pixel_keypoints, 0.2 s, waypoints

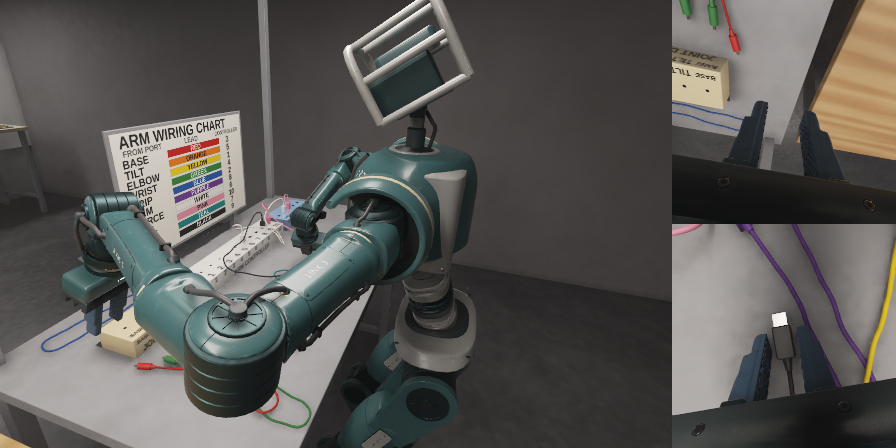R -71 108 1241, 13 59 80, 95 15 -26, 25. L -378 156 598, -35 81 47, -34 36 -87, 30. Base. Camera 598, 3 -92 -39

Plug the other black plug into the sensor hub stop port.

R472516500475545497482547503 L275558500 B500500500
